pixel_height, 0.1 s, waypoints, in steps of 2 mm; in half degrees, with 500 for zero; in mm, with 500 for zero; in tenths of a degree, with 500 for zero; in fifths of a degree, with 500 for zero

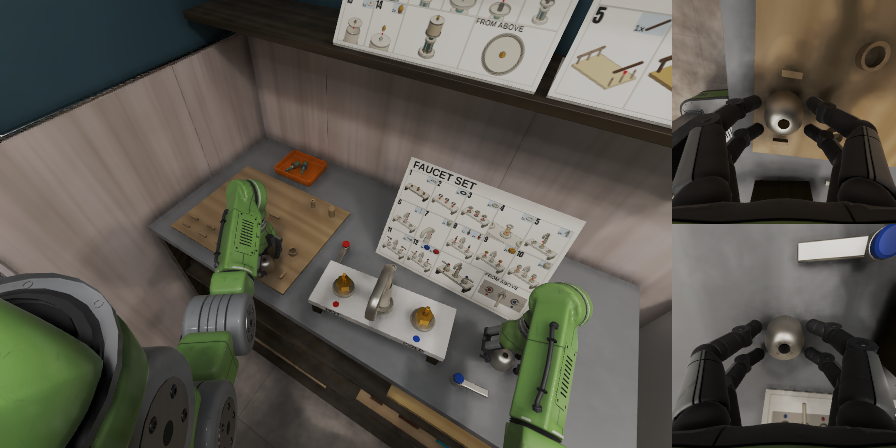R 390 773 265, 0 100 0, -91 0 42, 48, tips 19 -31 147, 18 33 147, -18 33 147, -18 -33 147. L -201 763 525, 0 100 0, 43 0 90, 49, tips 18 32 147, 18 -33 147, -18 -33 147, -18 33 147. Base. Head 20 49. Camera 1604, 0 75 66, 100 0 0

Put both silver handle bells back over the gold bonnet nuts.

R502357411500500500493t500504500i500496500m500496500r500504500 L264262416501500500492t500496500i500505500m500504500r500496500 B500499500 E499500
